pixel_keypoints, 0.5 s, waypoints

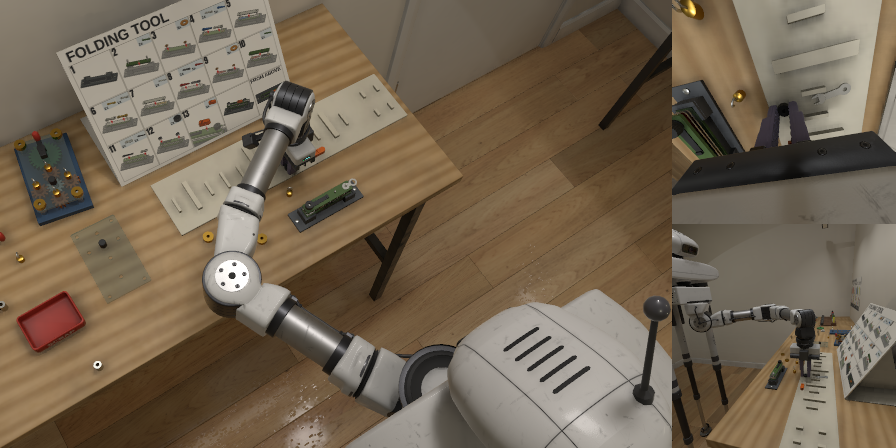R -99 -126 1462, -10 42 90, -56 -77 30, 15. Base. Camera 2143, 10 -43 -90

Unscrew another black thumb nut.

R455364501459423499446396502 B500500500
